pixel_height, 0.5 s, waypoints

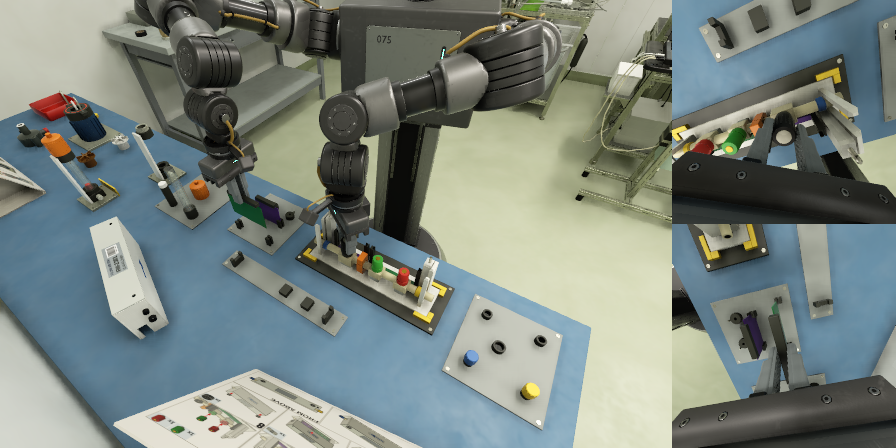R -237 483 546, 0 100 0, -56 0 -83, 11. L 2 538 445, 0 100 0, -38 0 93, 28. Base. Camera 623, -3 73 68, 100 4 0

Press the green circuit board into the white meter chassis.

R240195140500500500489 L346242085500544500494 B500500500
